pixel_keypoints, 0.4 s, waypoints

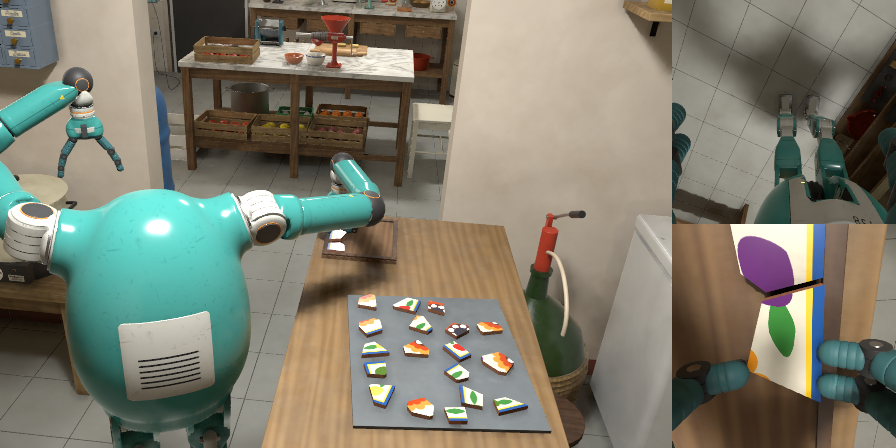R 8 26 2030, -5 88 47, -100 -8 6, 41, tips 0 -30 130, 12 29 131, -12 28 131. L -657 -149 1701, -4 89 46, 95 -11 30, 126, tips 0 75 145, 12 -74 147, -12 -74 147. Base. Camera 993, 4 -89 -46

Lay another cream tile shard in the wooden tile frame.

R503463500509515501494513500t500508496i500493497m500493497 L249352500284412500226419500 B500500500
